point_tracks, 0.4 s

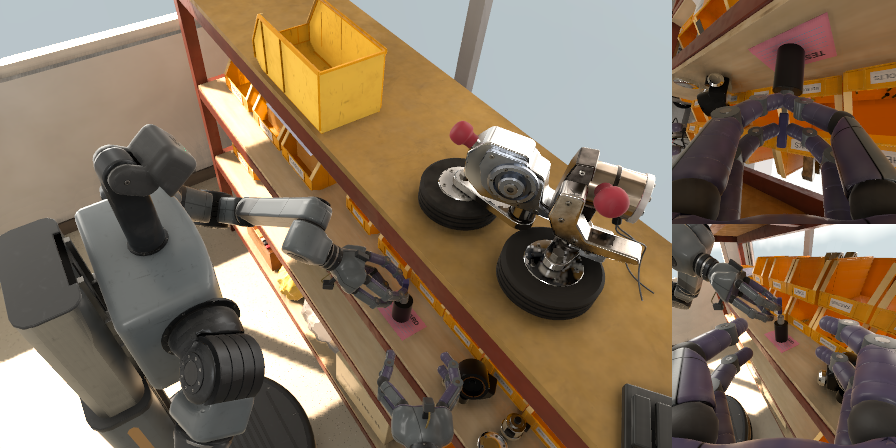R 164 287 1046, 5 -63 78, 100 3 -4, 90, tips 22 -54 176, 22 54 176, -22 54 176, -22 -55 176. L 141 158 1225, 80 44 41, 3 -70 71, 0, tips 22 5 174, 22 -7 174, -22 -14 174, -22 12 175. Camera 1143, 0 -66 -76
0: (420.5, 418.9, 0.953)
1: (388.9, 363.1, 1.048)
2: (443.2, 365.5, 1.044)
3: (0.022, -0.054, 0.176)
4: (0.022, 0.054, 0.176)
5: (-0.022, 0.054, 0.176)
6: (-0.022, -0.055, 0.176)
10: (354.7, 269.0, 1.176)
11: (394.1, 286.1, 1.232)
12: (394.6, 292.8, 1.218)
13: (0.022, 0.005, 0.174)
14: (0.022, -0.007, 0.174)
15: (-0.022, -0.014, 0.174)
16: (-0.022, 0.012, 0.175)

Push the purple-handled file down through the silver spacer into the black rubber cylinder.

0: (420.4, 418.8, 0.953)
1: (388.7, 363.0, 1.048)
2: (443.2, 365.5, 1.044)
3: (0.022, -0.055, 0.176)
4: (0.022, 0.055, 0.176)
10: (354.5, 271.6, 1.184)
11: (393.7, 288.5, 1.240)
12: (394.1, 295.2, 1.226)
13: (0.022, -0.021, 0.157)
14: (0.022, 0.031, 0.149)
15: (-0.022, 0.025, 0.151)
16: (-0.022, -0.027, 0.150)
